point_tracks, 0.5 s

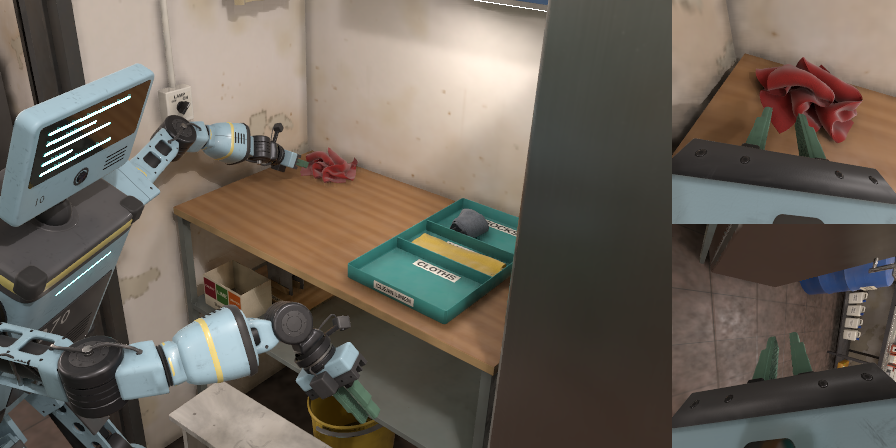R 52 320 1221, 63 76 17, 70 -46 -55, 17. L -117 -198 2319, 54 12 83, 78 30 -55, 34. Base. Camera 969, 0 -88 -47
0: (320.9, 360.1, 1.200)
1: (357.9, 414.7, 1.231)
2: (373.8, 407.8, 1.210)
10: (276.1, 154.2, 2.219)
11: (305.0, 163.7, 2.304)
12: (292.5, 159.6, 2.334)
base: (0.000, 0.000, 0.000)

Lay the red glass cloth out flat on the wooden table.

0: (320.9, 360.2, 1.200)
1: (357.9, 414.8, 1.231)
2: (373.8, 408.0, 1.211)
10: (280.3, 159.4, 2.245)
11: (308.2, 168.4, 2.332)
12: (296.9, 164.6, 2.358)
